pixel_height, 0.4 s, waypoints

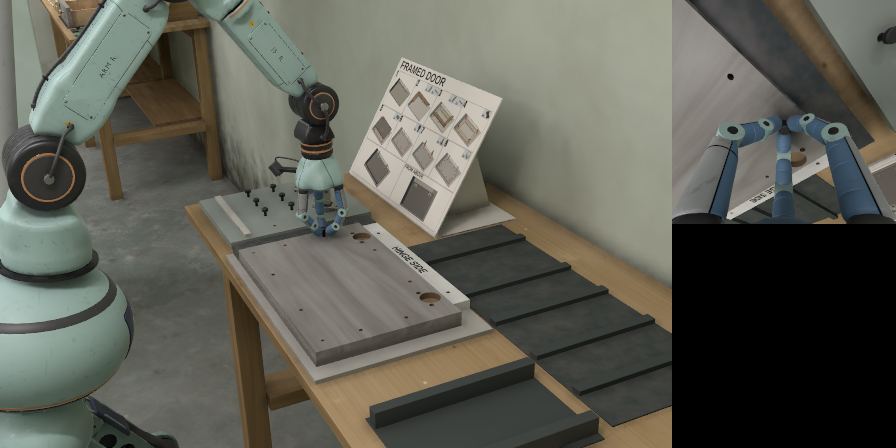R -61 661 1446, 1 100 -1, 78 0 62, 9, tips 0 -12 145, 11 7 146, -12 6 146. Base. Camera 699, -2 41 91, 100 5 0

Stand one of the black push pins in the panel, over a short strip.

R321227037500500500503t500498500i502502500m498502500 B500500500
